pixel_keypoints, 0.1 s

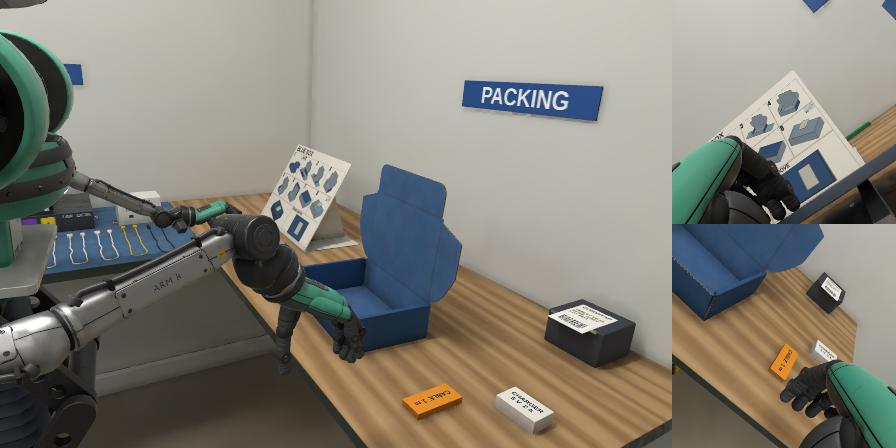R -31 181 657, -4 95 30, 83 -14 54, 73, tips 15 3 125, 21 91 126, 4 91 125, -13 91 122, -27 93 108. L -289 15 1420, 61 57 55, -62 77 -11, 10, tips 15 -29 123, 21 -54 125, 4 -54 124, -13 -55 121, -28 -53 109. Base. Camera 524, 4 -95 -30

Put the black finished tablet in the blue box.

R479575499446711497505681501t500500500i500500500m500500500r500501500l500500500 L380446497404493495409486496t501491498i500507498m500504499r500500501l500502500 B500500500
